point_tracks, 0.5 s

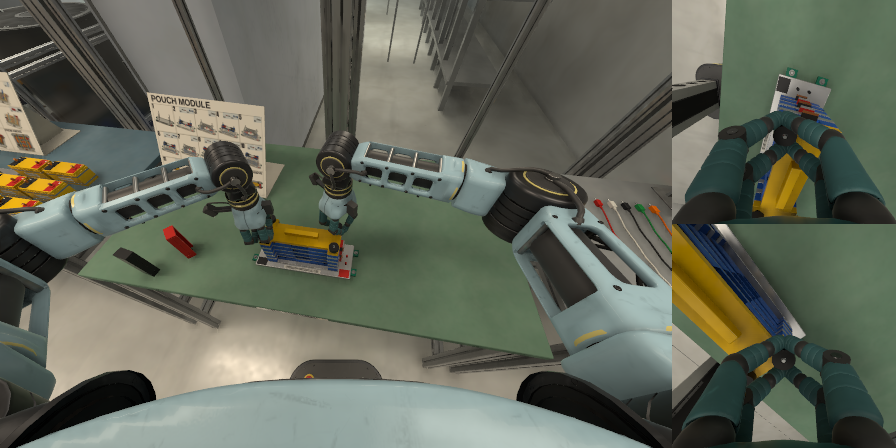R 5 5 586, 0 58 81, 71 -57 41, 0, tips 19 -5 131, 19 6 131, -19 6 131, -19 -5 131. L -186 30 569, 0 59 81, -10 -81 58, 0, tips 19 2 130, 19 -6 132, -19 -2 130, -19 8 132. Base. Head 0 54. Camera 622, 0 -58 -82
0: (337.1, 193.2, 0.488)
1: (334.1, 227.1, 0.582)
2: (339.5, 222.7, 0.590)
3: (0.019, -0.005, 0.131)
4: (0.019, 0.006, 0.131)
5: (-0.019, 0.006, 0.131)
6: (-0.019, -0.005, 0.131)
10: (246.3, 203.9, 0.471)
11: (261.9, 231.6, 0.575)
12: (261.2, 238.2, 0.563)
13: (0.019, 0.002, 0.130)
14: (0.019, -0.006, 0.132)
15: (-0.019, -0.002, 0.130)
16: (-0.019, 0.008, 0.132)
base: (0.000, 0.000, 0.000)
head: (0.002, 0.950)

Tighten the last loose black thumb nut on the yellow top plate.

0: (337.2, 193.1, 0.489)
1: (333.6, 223.3, 0.589)
2: (340.1, 226.6, 0.583)
3: (0.019, 0.007, 0.125)
4: (0.019, -0.010, 0.122)
5: (-0.019, -0.010, 0.122)
6: (-0.019, 0.011, 0.123)
10: (246.2, 204.0, 0.470)
11: (265.4, 233.8, 0.569)
12: (257.4, 235.9, 0.566)
13: (0.019, -0.006, 0.125)
14: (0.019, 0.011, 0.122)
15: (-0.019, 0.012, 0.122)
16: (-0.019, -0.012, 0.122)
